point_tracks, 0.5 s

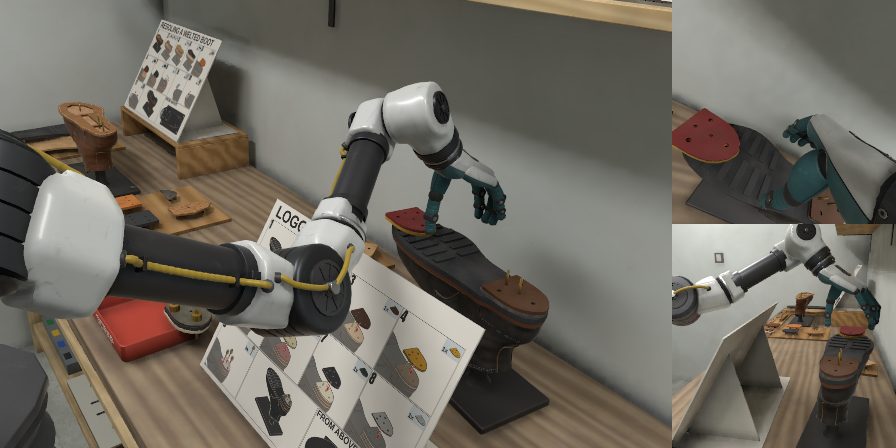R 191 -7 964, -2 87 49, 88 -22 42, 86, tips 15 -3 124, 21 97 126, 4 98 125, -12 98 122, -28 98 105. Base. Camera 658, 4 -90 -44
0: (464.8, 147.4, 0.906)
1: (428.3, 225.7, 0.942)
2: (481.7, 211.3, 0.986)
3: (0.015, -0.003, 0.124)
4: (0.021, 0.097, 0.126)
5: (0.004, 0.098, 0.125)
6: (-0.012, 0.098, 0.122)
7: (-0.028, 0.098, 0.105)
base: (0.000, 0.000, 0.000)

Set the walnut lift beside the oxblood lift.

0: (521.8, 173.5, 0.817)
1: (479.8, 260.1, 0.848)
2: (535.4, 243.4, 0.894)
3: (0.015, -0.004, 0.124)
5: (0.004, 0.097, 0.125)
7: (-0.028, 0.098, 0.106)
base: (0.000, 0.000, -0.001)
